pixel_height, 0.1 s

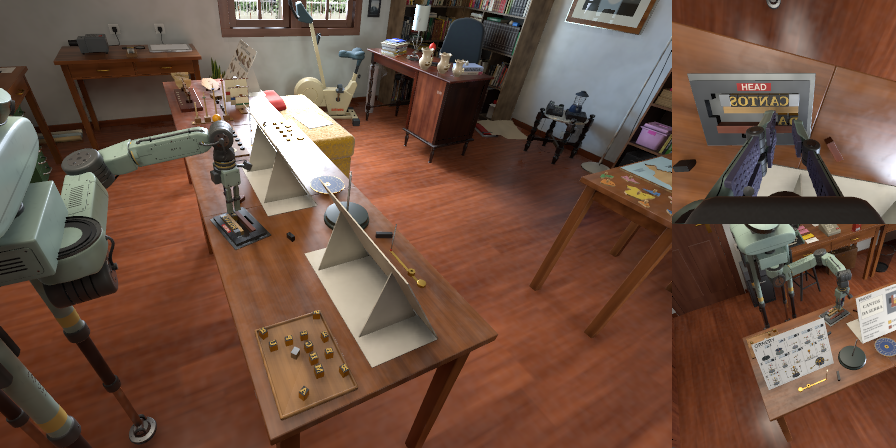R -310 677 974, 0 100 1, -63 -1 78, 21. Base. Camera 746, 4 60 80, 100 -6 0

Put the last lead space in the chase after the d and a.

R230198095500500500505 B500500500
